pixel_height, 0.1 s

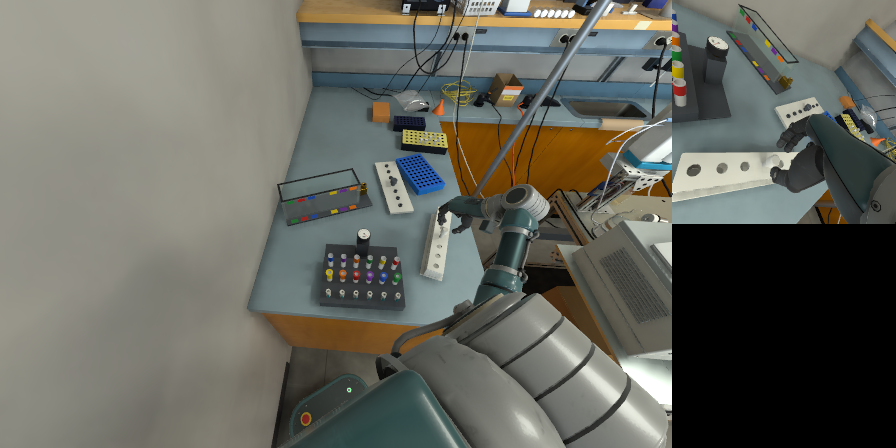R 353 618 445, -2 100 2, -63 -3 78, 29, tips 15 24 125, 23 69 126, 6 69 125, -10 40 66, -22 39 59. Base. Head -29 54. Camera 742, 0 81 59, 100 0 0

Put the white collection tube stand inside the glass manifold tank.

R448224125500500500498t500501500i500499500m500500500r500500499l500500500 B500500500
